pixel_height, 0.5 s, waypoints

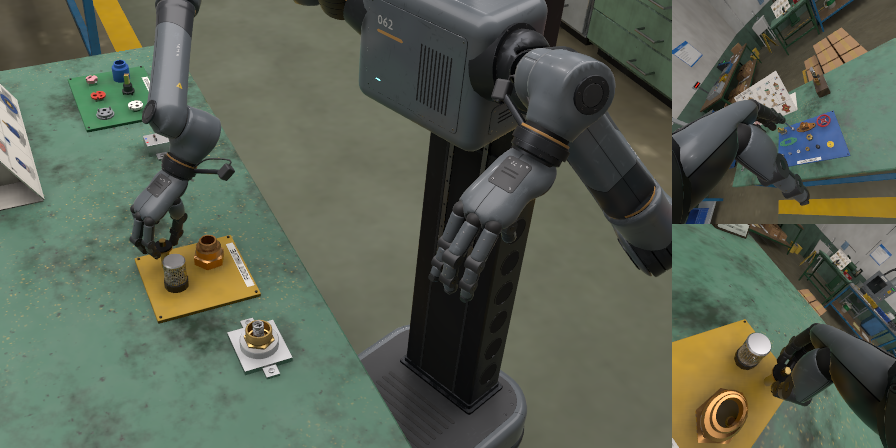R -292 1044 1228, 0 100 0, -73 0 -69, 26, tips 16 26 123, 25 68 125, 6 68 124, -13 41 62. L 183 676 787, 0 100 0, 73 0 68, 96, tips 17 13 122, 29 -106 123, 6 -107 125, -18 -107 121. Base. Camera 1106, 1 63 78, 100 -2 0

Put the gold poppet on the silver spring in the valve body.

R161221115500500500485t503521494i499488497m500490496r500501495 L477253430 B500500500
